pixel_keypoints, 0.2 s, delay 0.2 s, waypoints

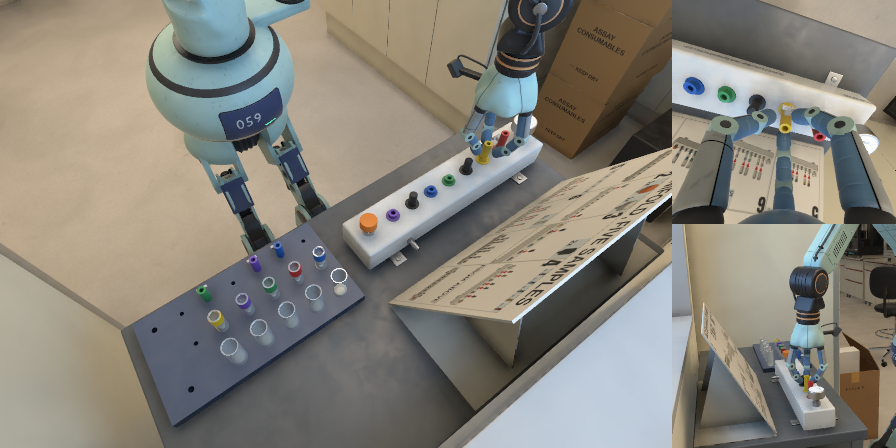R 266 -139 692, 4 60 80, 94 -29 17, 22, tips 0 -19 146, 16 9 146, -16 9 147. Base. Camera 592, -5 -55 -83

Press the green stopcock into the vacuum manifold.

R670291499638385500661375501t500499500i500501500m499501500 B500500500
